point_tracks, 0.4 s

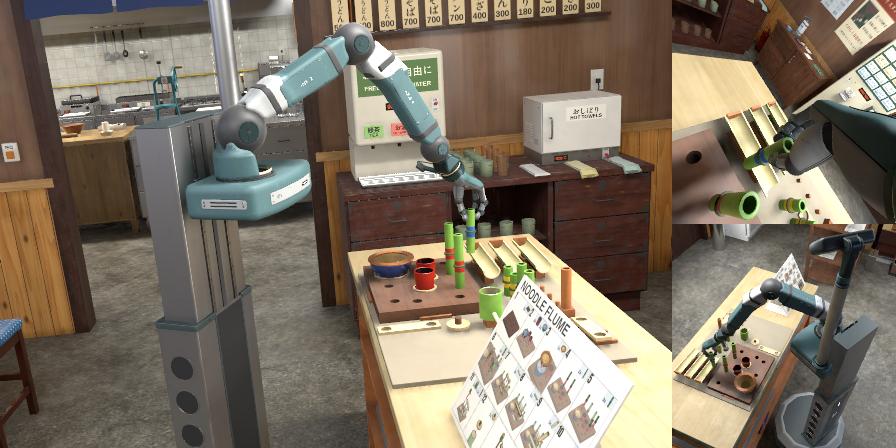R 369 -25 1975, 9 96 27, 89 -20 42, 16, tips 16 32 124, 24 62 125, 7 64 125. Base. Camera 736, -8 -96 -27
0: (467.1, 171.5, 1.943)
1: (463.6, 215.4, 1.968)
2: (474.2, 212.8, 1.983)
3: (0.016, 0.032, 0.124)
4: (0.024, 0.062, 0.125)
5: (0.007, 0.064, 0.125)
base: (0.000, 0.000, 0.000)

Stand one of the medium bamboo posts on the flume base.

0: (441.8, 177.7, 2.007)
1: (440.6, 219.6, 2.033)
2: (446.2, 218.1, 2.045)
3: (0.016, 0.041, 0.122)
4: (0.023, 0.057, 0.123)
5: (0.006, 0.060, 0.124)
